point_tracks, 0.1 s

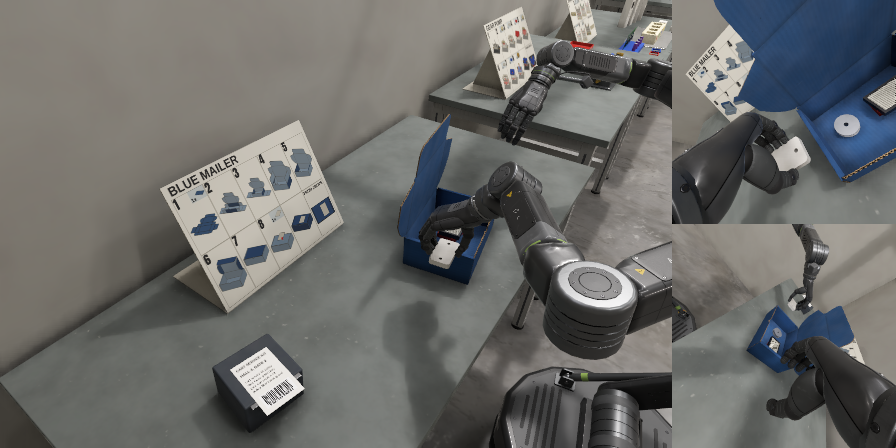R 488 -239 1262, -23 77 59, -51 42 -75, 59, tips 15 10 125, 21 84 125, 4 84 125, -12 85 122, -28 87 110. L 237 50 1008, 0 80 60, 87 30 -40, 39, tips 15 -19 124, 21 -73 126, 3 -73 126, -13 -73 122, -28 -69 109. Base. Camera 1550, 1 -80 -60
0: (537.8, 92.8, 1.191)
1: (519.2, 130.4, 1.292)
2: (512.6, 138.6, 1.232)
3: (0.015, 0.010, 0.125)
4: (0.021, 0.084, 0.125)
5: (0.004, 0.084, 0.125)
6: (-0.012, 0.085, 0.122)
7: (-0.028, 0.087, 0.110)
10: (453.4, 200.0, 0.937)
11: (458.0, 250.6, 0.997)
12: (431.8, 241.9, 1.020)
13: (0.015, -0.019, 0.124)
14: (0.021, -0.073, 0.126)
15: (0.003, -0.073, 0.126)
16: (-0.013, -0.073, 0.122)
17: (-0.028, -0.069, 0.109)
base: (0.000, 0.000, 0.000)

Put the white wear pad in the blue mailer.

0: (535.0, 90.6, 1.192)
1: (512.2, 127.7, 1.293)
2: (509.4, 136.2, 1.228)
3: (0.015, 0.009, 0.125)
4: (0.021, 0.085, 0.125)
10: (453.6, 194.1, 0.955)
11: (454.9, 243.3, 1.017)
12: (435.6, 236.8, 1.036)
13: (0.015, -0.039, 0.120)
14: (0.020, -0.061, 0.123)
15: (0.003, -0.067, 0.124)
16: (-0.013, -0.071, 0.122)
